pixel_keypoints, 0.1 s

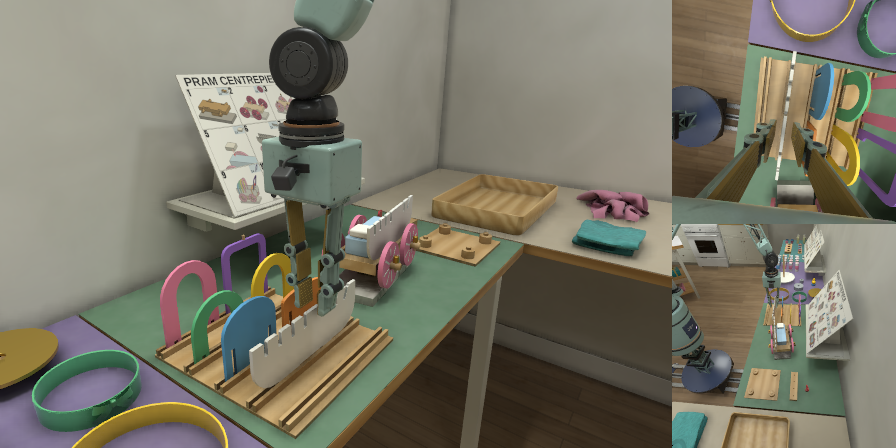R -33 109 703, 0 94 34, -82 -19 54, 32. Base. Camera 462, 0 -94 -34

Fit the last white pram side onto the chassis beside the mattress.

R478509511492623509465608509
